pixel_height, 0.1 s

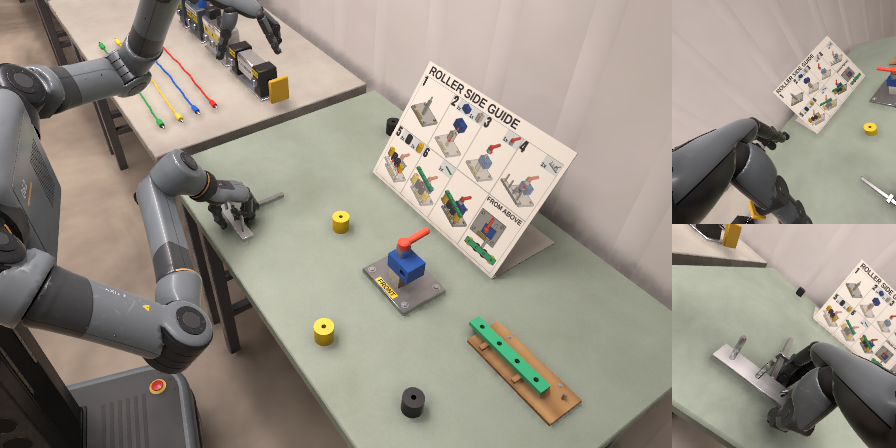R -233 875 922, 0 100 0, 84 0 55, 33, tips 17 20 124, 26 71 125, 6 70 125, -13 40 66. L -185 553 1097, 0 100 0, -95 0 -30, 96, tips 17 13 122, 29 -106 123, 6 -107 125, -18 -107 121. Base. Camera 892, 0 70 72, 100 0 0

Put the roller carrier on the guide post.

R234218014500500500484t500512500i499495500m500498500r500500500 L248049338500500500500 B500500500
